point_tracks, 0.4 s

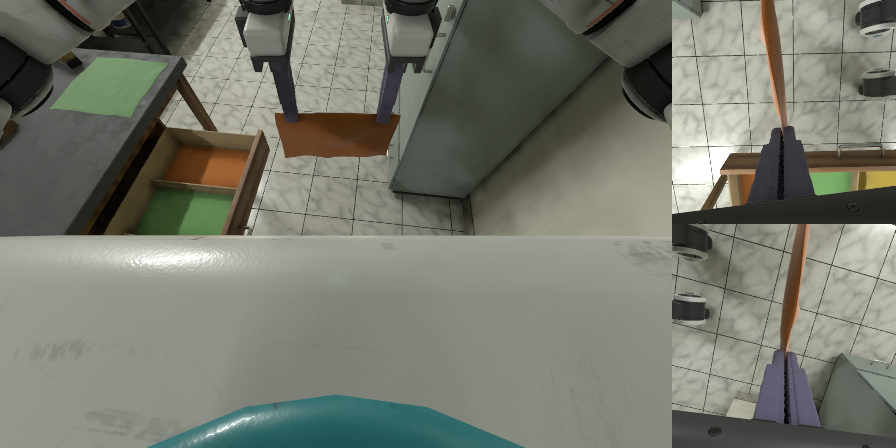R 93 -216 440, 0 41 91, 1 -91 41, 2. L -88 -217 441, 0 41 91, 0 91 -41, 2. Base. Head 0 66. Camera 1256, 0 -41 -91
0: (398.4, 43.5, 0.331)
1: (383.0, 117.2, 0.436)
2: (382.1, 109.1, 0.445)
10: (275.5, 42.7, 0.331)
11: (289.7, 116.6, 0.436)
12: (290.7, 108.6, 0.445)
base: (0.000, 0.000, 0.000)
head: (0.001, 1.150)

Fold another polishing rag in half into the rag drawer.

0: (397.5, 43.5, 0.331)
1: (382.4, 117.2, 0.436)
2: (381.6, 109.2, 0.445)
10: (274.3, 42.8, 0.331)
11: (288.9, 116.6, 0.436)
12: (289.8, 108.6, 0.445)
base: (-0.015, 0.000, -0.093)
